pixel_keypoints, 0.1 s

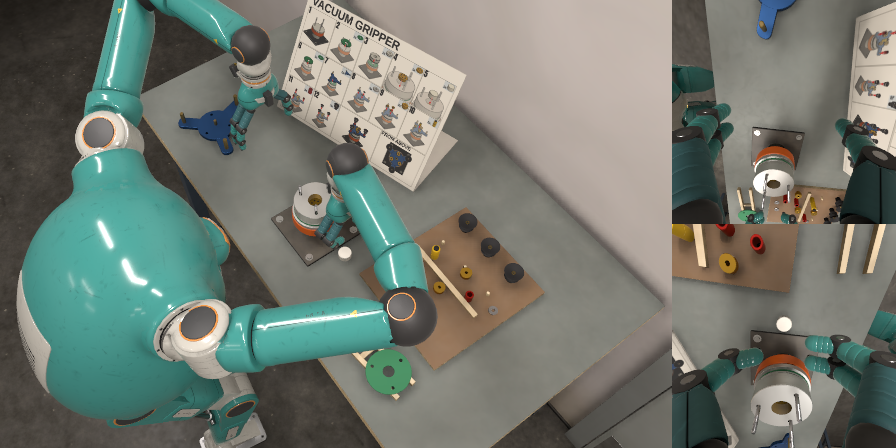R 22 13 1349, 1 51 86, -71 61 -35, 41, tips 0 -30 130, 12 28 131, -12 28 131. L -156 -213 1420, 1 51 86, 76 -56 32, 116, tips 0 67 145, 12 -66 147, -12 -66 146. Base. Camera 1284, 0 -51 -86

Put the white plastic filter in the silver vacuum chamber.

R509477527520507526498537525t500499500i500500500m500500499 L421295500453328501401377499t500500500i500500500m500500501 B500500500
